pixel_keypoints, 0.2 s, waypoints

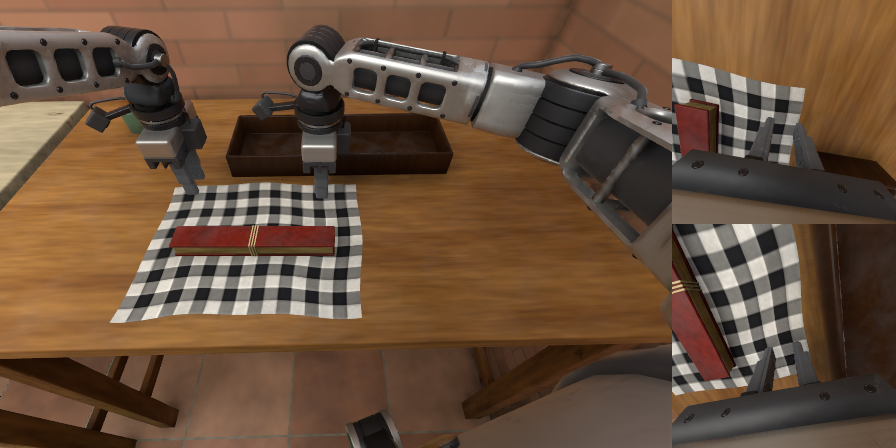R -24 -69 547, -1 64 77, 0 -77 64, 26. L -249 -77 554, 0 63 77, 0 -77 63, 28. Base. Head -19 50. Camera 414, 0 -64 -77

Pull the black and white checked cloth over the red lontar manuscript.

R492355542493454537493428535 L333356525 B500500500
